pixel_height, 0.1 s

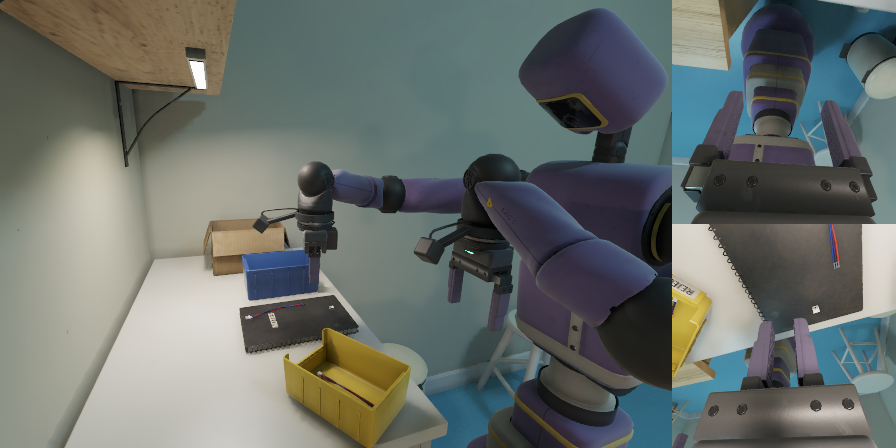R -34 241 570, 0 100 -1, -12 1 99, 17. L 200 216 414, 0 100 0, -35 0 94, 68. Camera 349, 1 24 97, 100 -3 0

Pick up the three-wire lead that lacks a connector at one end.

R307270098501478500500 L473305133500500500500
